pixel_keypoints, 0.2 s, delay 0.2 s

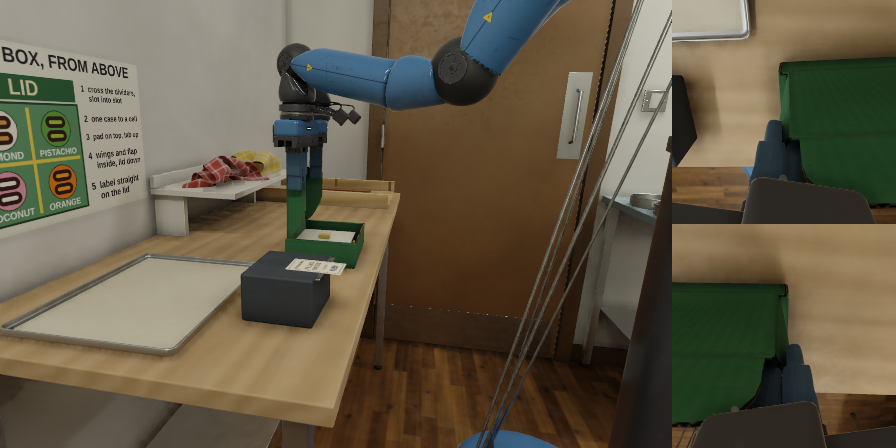R -48 -120 1009, -2 97 24, -4 -24 97, 5. L -78 -80 849, -2 97 24, 39 -21 90, 5. Base. Camera 1100, 3 -97 -24

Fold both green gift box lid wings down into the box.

R480345502479424498479422505 L460346499463437502456441496 B500500500
